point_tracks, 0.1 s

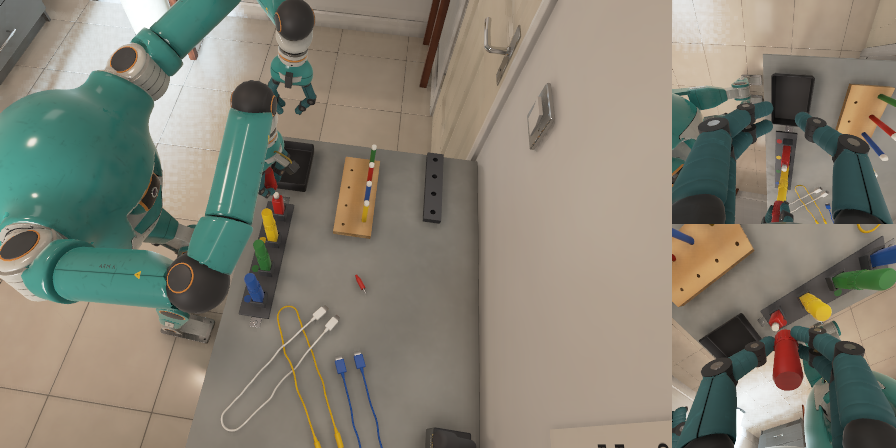R -137 -89 900, -1 46 89, -59 71 -38, 16, tips 0 -17 144, 12 15 146, -12 17 146. L -108 -275 993, -14 45 88, 98 20 5, 24, tips 0 21 146, 12 -20 146, -12 -20 146. Base. Camera 948, 2 -47 -89
0: (262.6, 145.9, 0.793)
1: (275.7, 175.6, 0.907)
2: (264.9, 186.9, 0.893)
3: (0.000, -0.017, 0.144)
4: (0.012, 0.015, 0.146)
5: (-0.012, 0.017, 0.146)
10: (291.2, 66.3, 0.887)
11: (298.1, 107.8, 0.994)
12: (279.5, 103.9, 0.992)
13: (0.000, 0.021, 0.146)
14: (0.012, -0.020, 0.146)
15: (-0.012, -0.020, 0.146)
base: (0.000, 0.000, 0.000)

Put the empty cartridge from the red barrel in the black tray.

0: (256.5, 167.8, 0.768)
1: (268.6, 198.2, 0.878)
2: (261.8, 204.7, 0.870)
3: (0.000, -0.002, 0.138)
4: (0.012, 0.005, 0.142)
5: (-0.012, 0.002, 0.140)
10: (291.1, 66.5, 0.886)
11: (298.1, 108.0, 0.994)
12: (279.4, 104.0, 0.991)
13: (0.000, 0.022, 0.146)
14: (0.012, -0.021, 0.147)
15: (-0.012, -0.021, 0.147)
